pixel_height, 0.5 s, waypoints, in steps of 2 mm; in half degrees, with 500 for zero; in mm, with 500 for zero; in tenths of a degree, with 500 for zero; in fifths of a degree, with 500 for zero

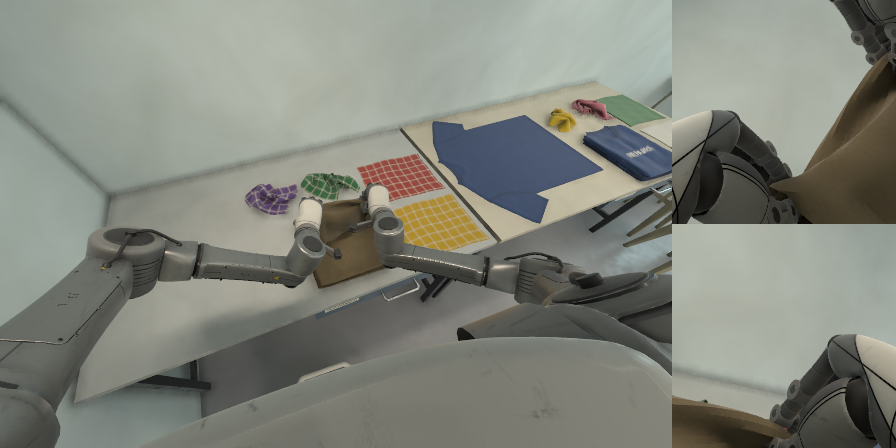R 93 637 552, -20 80 56, 14 -55 83, 1, tips 16 33 134, 24 49 134, 3 51 136, -11 51 131. L -80 637 492, -20 80 57, -15 55 -82, 2, tips 18 -47 132, 24 -66 135, 7 -65 136, -11 -59 131. Base. Head -17 54. Camera 1627, 0 82 58, 100 0 0

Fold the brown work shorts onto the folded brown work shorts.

R364204489503500501499t504532487i495486493m502491495r500500500 L312219489502500501498t502476488i499518493m499511495r500500500 B500500500
